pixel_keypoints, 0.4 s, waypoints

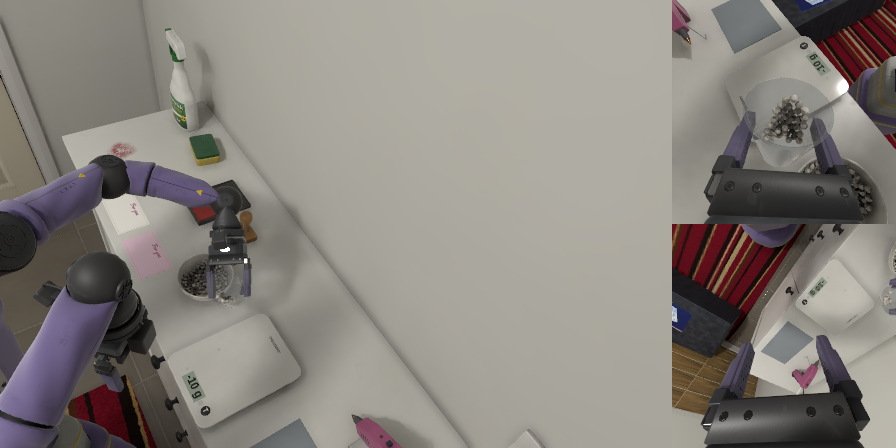R -281 181 694, -12 67 74, 20 -71 68, 68. L -210 133 1010, 5 100 -8, -100 6 7, 60. Camera 971, 11 -67 -74

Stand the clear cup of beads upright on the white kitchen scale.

R276625500278741500309656500 L381534489379629472414613487
